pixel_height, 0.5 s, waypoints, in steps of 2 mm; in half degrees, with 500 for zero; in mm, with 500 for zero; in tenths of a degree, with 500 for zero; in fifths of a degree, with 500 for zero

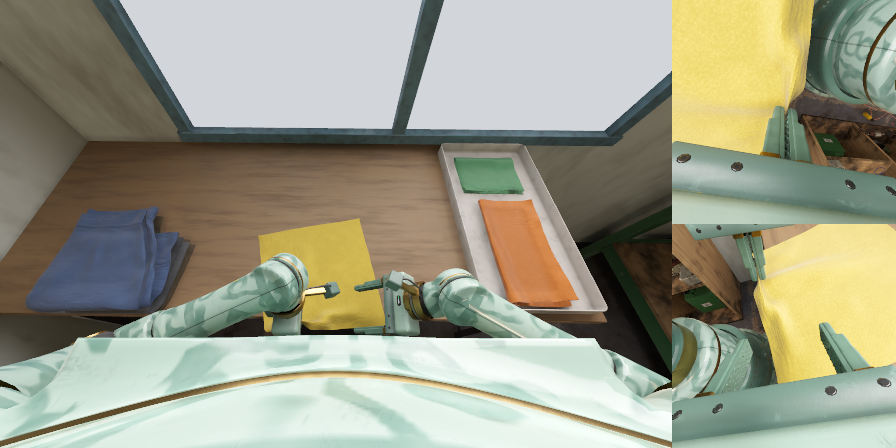R 54 564 111, -74 67 4, 5 0 100, 78. L -91 596 90, 0 99 -14, 0 -14 -99, 2. Base. Head 0 60. Camera 1409, 0 87 50, 100 0 0

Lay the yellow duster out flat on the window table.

R360307422500500500497 L295322403506500500499 B500500500
